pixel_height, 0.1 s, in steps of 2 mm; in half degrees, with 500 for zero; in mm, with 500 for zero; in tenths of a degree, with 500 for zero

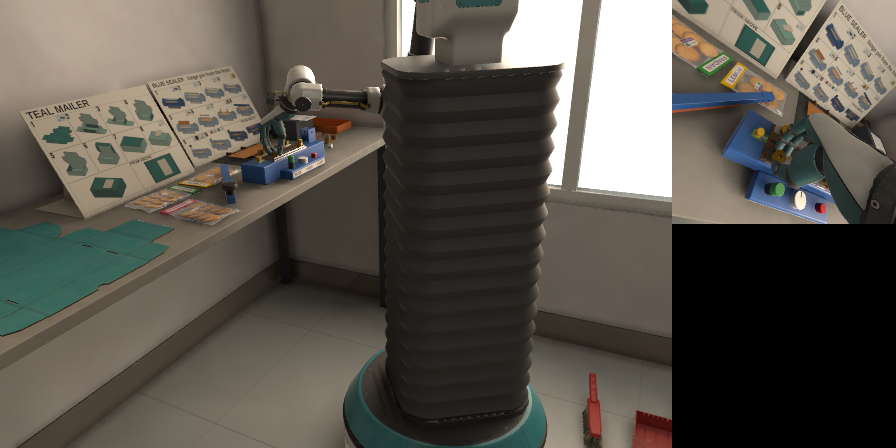R -196 412 1572, 1 100 0, -80 1 59, 15, tips 17 31 124, 24 61 125, 6 60 125, -10 40 60, -21 40 54. Base. Camera 1277, -2 38 92, 100 5 0

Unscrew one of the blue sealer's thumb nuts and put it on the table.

R274149433500442501486t498505498i500497499m500499499r500501498l500500498 B500500500
